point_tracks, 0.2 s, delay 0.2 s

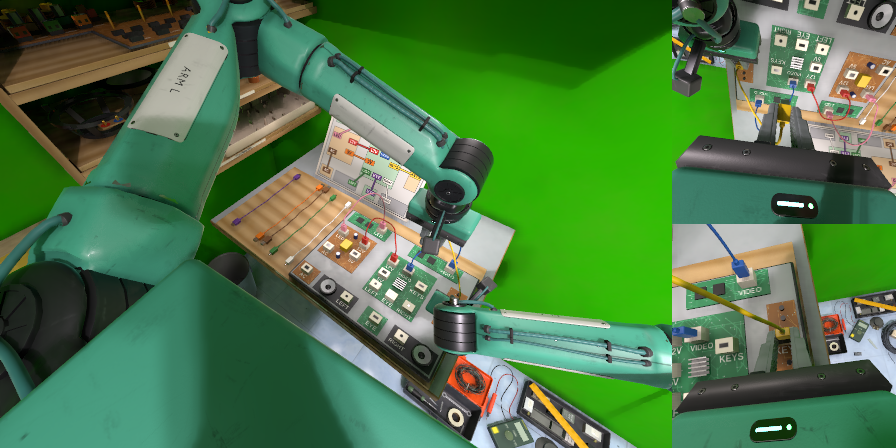R 294 202 661, 40 10 91, 78 48 -40, 17. L 195 38 550, 10 53 84, -79 -47 40, 17. Base. Head 32 50. Camera 708, 0 -64 -77
0: (453.7, 315.2, 0.551)
1: (446.5, 300.3, 0.668)
2: (460.9, 309.2, 0.653)
10: (443.6, 207.5, 0.449)
11: (421.5, 236.9, 0.557)
12: (438.2, 245.9, 0.542)
base: (0.000, 0.000, 0.000)
head: (0.560, 0.869)

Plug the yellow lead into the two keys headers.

0: (453.3, 314.9, 0.553)
1: (449.1, 302.7, 0.667)
2: (457.0, 307.6, 0.659)
10: (443.7, 207.2, 0.448)
11: (425.4, 238.7, 0.553)
12: (434.4, 243.5, 0.545)
head: (0.560, 0.867)
